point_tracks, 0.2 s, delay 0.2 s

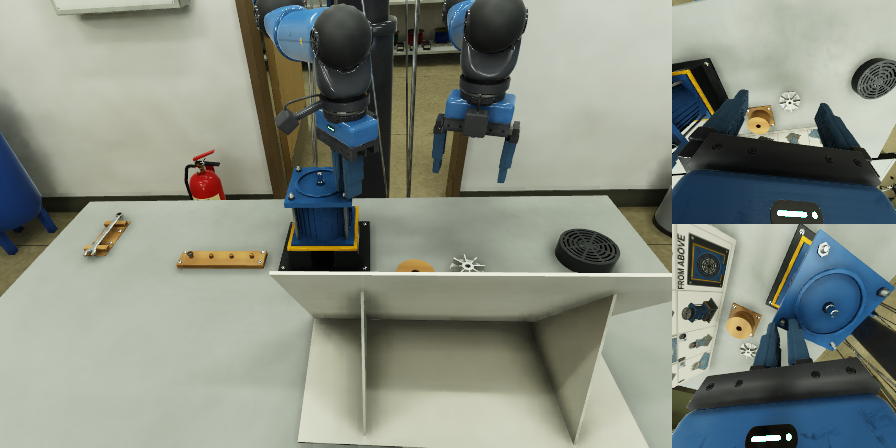R 20 -62 638, 6 77 63, -56 -50 66, 15. L 223 -94 661, 6 78 63, 92 20 -33, 94. Camera 525, -6 -78 -63
0: (344.3, 114.3, 0.563)
1: (354.0, 189.4, 0.627)
2: (341.4, 179.9, 0.650)
10: (480.4, 97.1, 0.586)
11: (504.4, 172.2, 0.642)
12: (434.0, 162.1, 0.680)

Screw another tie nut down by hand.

0: (344.7, 118.8, 0.566)
1: (354.5, 192.9, 0.630)
2: (341.6, 183.6, 0.653)
10: (480.5, 97.1, 0.586)
11: (504.5, 172.2, 0.642)
12: (434.1, 162.1, 0.680)
